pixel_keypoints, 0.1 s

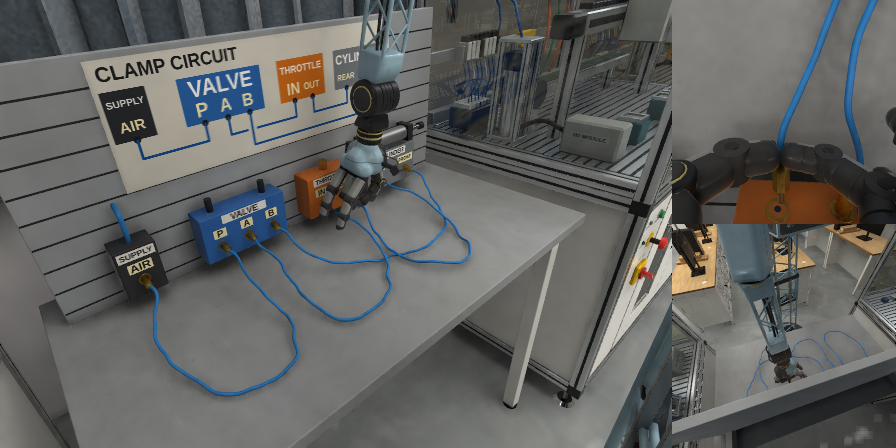R 59 -49 1047, -9 82 56, -72 33 -61, 0, tips 0 -15 159, 30 94 177, 0 7 161, -30 94 177. Base. Camera 555, -6 -86 -51

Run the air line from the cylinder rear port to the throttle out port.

R526406506524467505518470505t500506497i500500500m500492495r500500500 B500500500
